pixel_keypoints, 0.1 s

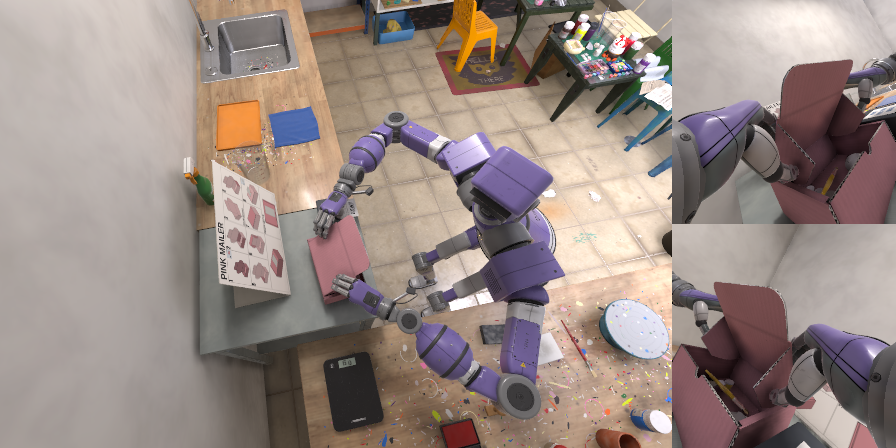R -25 30 1046, -24 92 30, -44 17 -88, 43, tips 15 17 125, 21 76 125, 4 76 125, -12 76 122. L 27 184 966, -57 -8 82, 67 53 52, 43, tips 15 -17 124, 21 -76 125, 4 -76 125, -13 -76 122. Base. Camera 1065, -3 -45 -89

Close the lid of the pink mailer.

R500460503495508499487513507t501502499i500498500m500500500 L533605498513595496502584501t500499500i500502500 B500500500
